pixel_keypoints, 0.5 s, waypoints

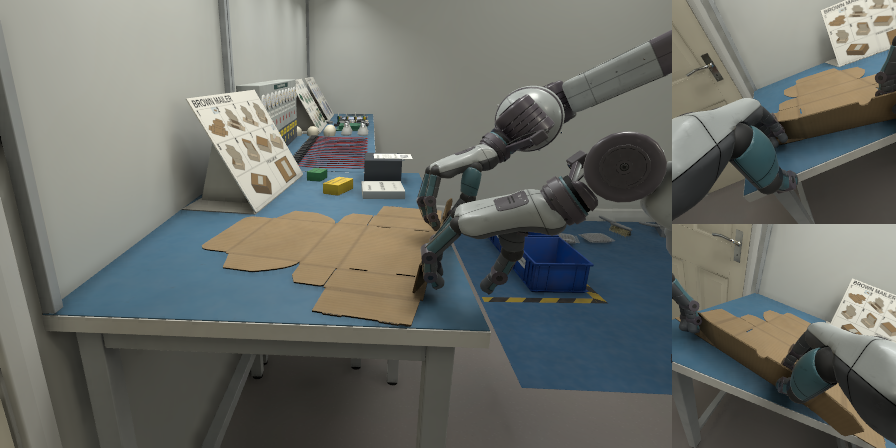R 206 -3 894, -21 97 10, -98 -21 2, 0, tips 22 50 152, 28 69 153, 6 65 153. L 191 78 686, -17 82 55, 98 21 0, 56, tips 21 -20 153, 30 -96 154, 6 -96 155. Base. Camera 332, 0 -95 -32

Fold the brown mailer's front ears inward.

R618406500609498500599495500t501521491i501486494m501493495 L634454592628553584590542584t501490499i500507499m500504500 B500500500
